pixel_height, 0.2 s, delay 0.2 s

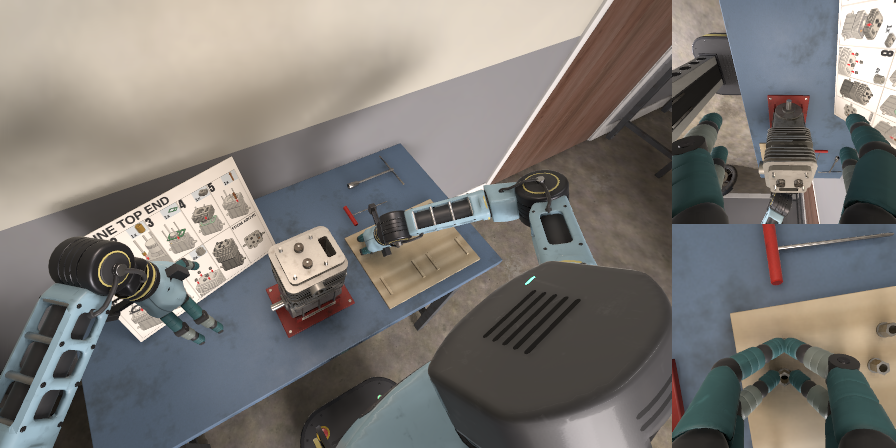R 152 901 508, -12 94 32, 94 0 35, 0, tips 19 -5 130, 19 6 130, -19 13 131, -19 -12 131. L -218 621 223, 27 95 15, -49 0 87, 112, tips 19 66 131, 19 -66 131, -19 -66 131, -19 66 131. Base. Camera 923, 5 84 54, 100 -6 0

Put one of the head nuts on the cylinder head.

R371232092500499500500t500505498i500490495m500486494r500514494 L195299302t500500500i500501500m500501500r500499500 B500500500
